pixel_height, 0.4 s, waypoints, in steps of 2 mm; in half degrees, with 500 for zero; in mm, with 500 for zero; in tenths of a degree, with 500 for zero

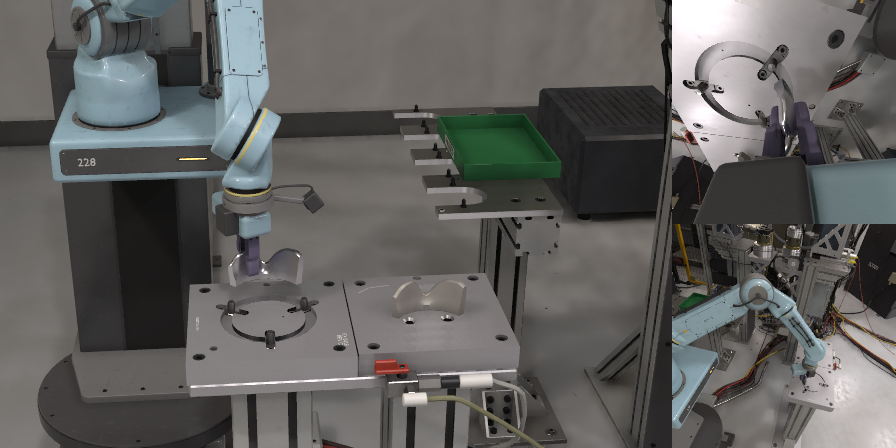R -117 691 1372, 0 100 0, -50 0 86, 12. Base. Camera 1508, 0 42 91, 100 0 0

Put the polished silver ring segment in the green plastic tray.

R249243425500500500488
